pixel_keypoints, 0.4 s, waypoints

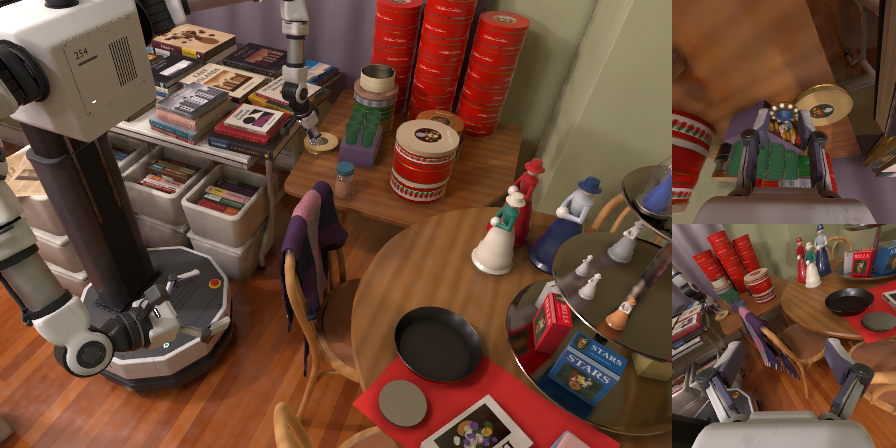R -224 134 820, 70 -25 67, 60 71 -36, 96. L -74 -308 1621, 26 53 81, -61 -55 56, 36. Camera 1671, 4 -73 -68

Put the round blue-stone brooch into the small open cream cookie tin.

R313646500362571500393645500 L487289537502319526508325526
